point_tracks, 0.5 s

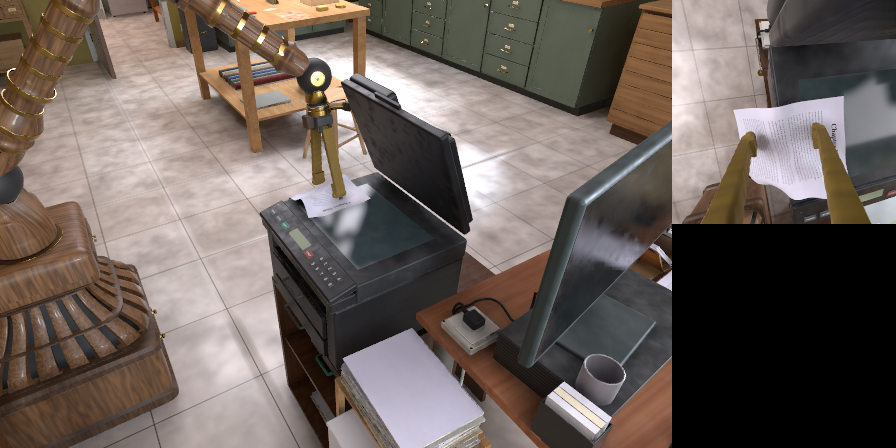R -23 -116 1417, 11 88 46, 48 36 -80, 110. Camera 1585, -3 -81 -59
0: (322.4, 146.2, 1.361)
1: (317.6, 178.3, 1.469)
2: (338.0, 190.9, 1.365)

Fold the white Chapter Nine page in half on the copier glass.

0: (322.3, 148.8, 1.366)
1: (317.5, 180.8, 1.472)
2: (337.6, 193.3, 1.371)
